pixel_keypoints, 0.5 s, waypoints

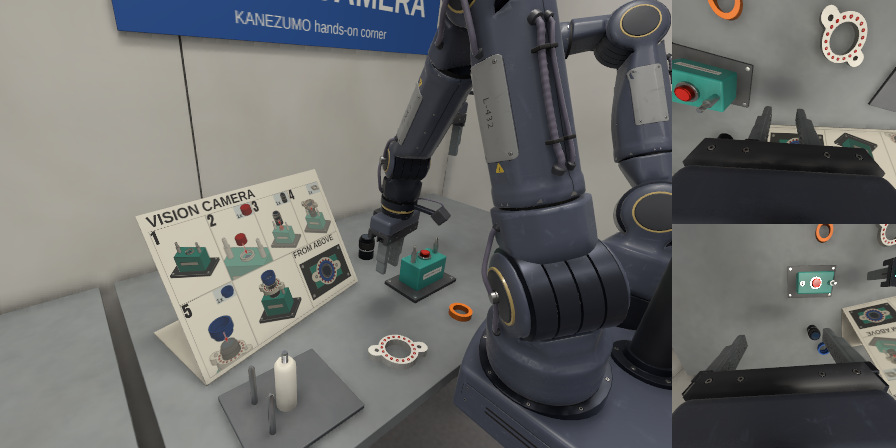R 258 -174 851, -2 92 40, -75 25 -61, 110. L 109 84 728, -8 88 46, -68 29 -68, 34. Base. Camera 486, 3 -91 -40

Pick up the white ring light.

R568378560576439559548454556 L568546376560644364561617388 B500500500
